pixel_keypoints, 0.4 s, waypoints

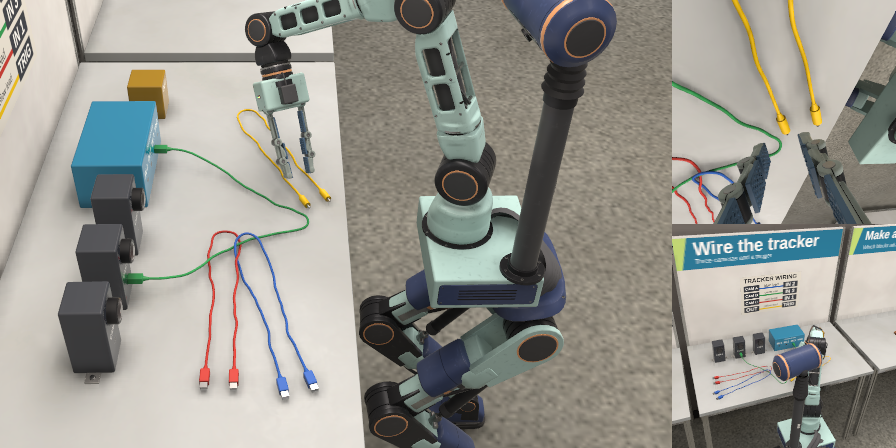R -80 -121 1757, 21 96 18, 90 -26 35, 36. Base. Camera 1988, 2 -76 -65

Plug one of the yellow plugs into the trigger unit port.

R451334501452424501477413501 B500500500
